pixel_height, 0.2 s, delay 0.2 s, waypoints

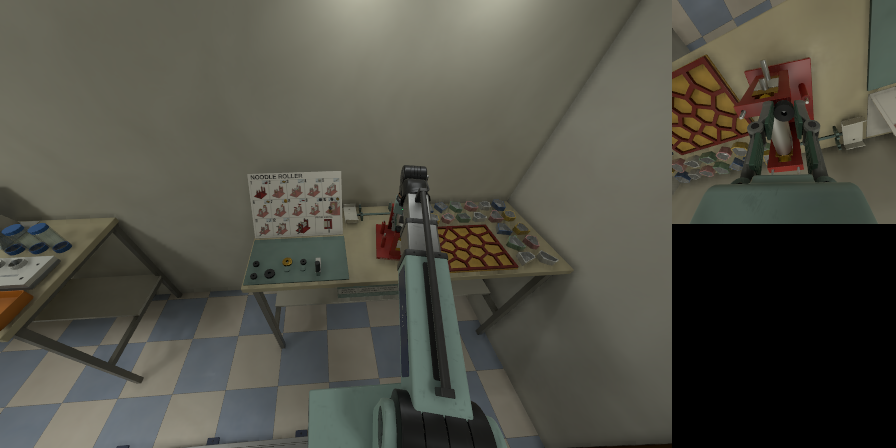R 245 615 621, 0 100 0, -96 0 27, 26. Base. Camera 791, 0 69 72, 100 0 0

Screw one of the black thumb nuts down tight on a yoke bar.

R398226177500617500488 B500500500
